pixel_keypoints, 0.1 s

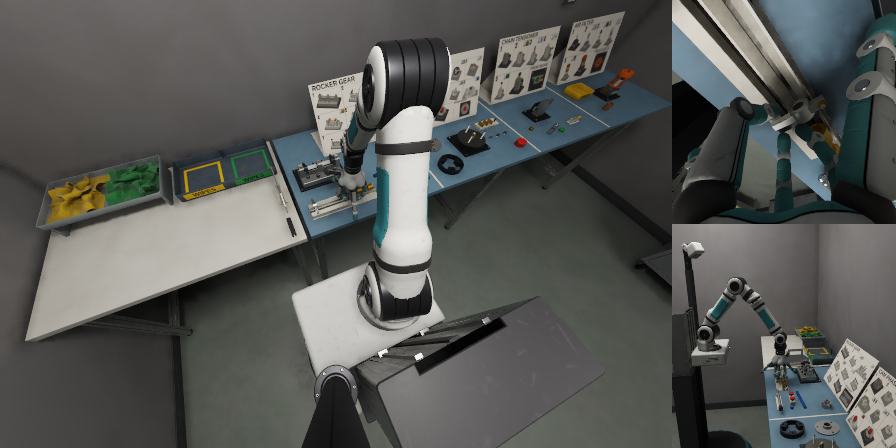R 63 -112 922, 3 55 83, 92 -34 20, 29, tips 0 -23 147, 111 -36 131, 14 18 146, -13 18 146, -112 -37 130. Base. Camera 783, 0 -50 -87

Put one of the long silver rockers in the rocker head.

R515426500510460501519456498t500505500i501499498m498497501r502497501l500500500 B500500500
